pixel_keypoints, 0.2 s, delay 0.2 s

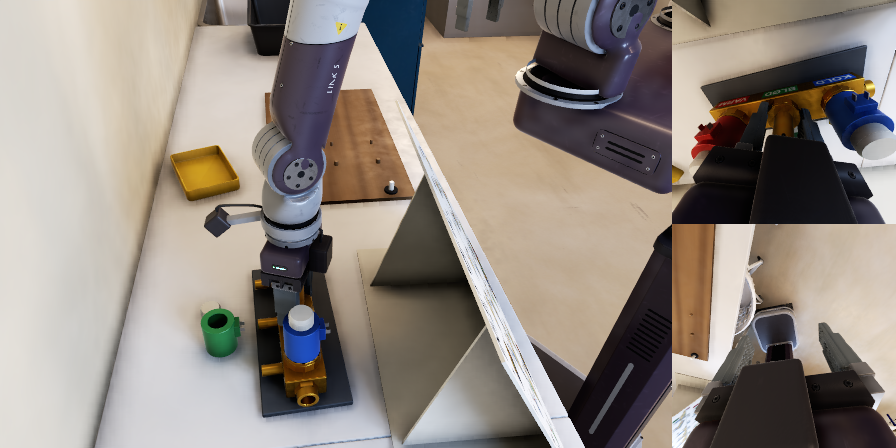R 304 -438 1123, -2 78 62, 77 -39 51, 94. L -54 104 691, -2 78 63, -24 60 -76, 44. Base. Camera 571, 2 -78 -63

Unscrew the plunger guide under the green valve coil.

R651120500623202500656187500 L456513499448650492471587506
